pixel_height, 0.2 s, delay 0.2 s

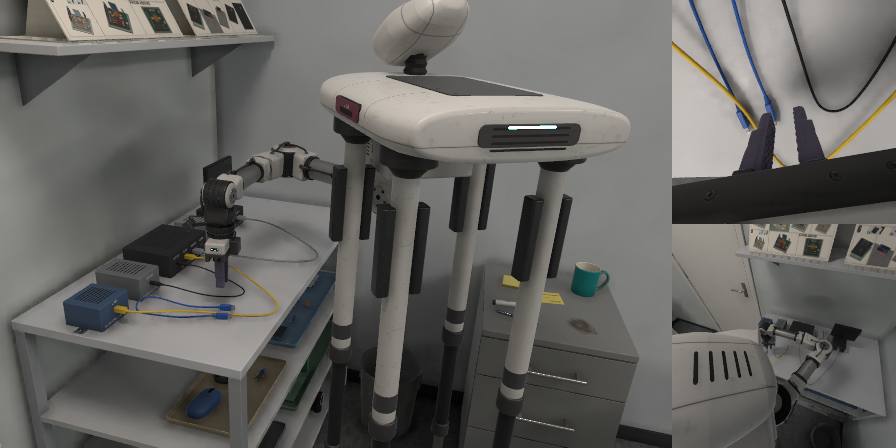R -254 614 1178, -1 100 1, 6 -1 100, 21. Base. Camera 686, 2 36 93, 100 -4 0

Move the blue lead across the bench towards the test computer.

R224290054499497499500 B500500500
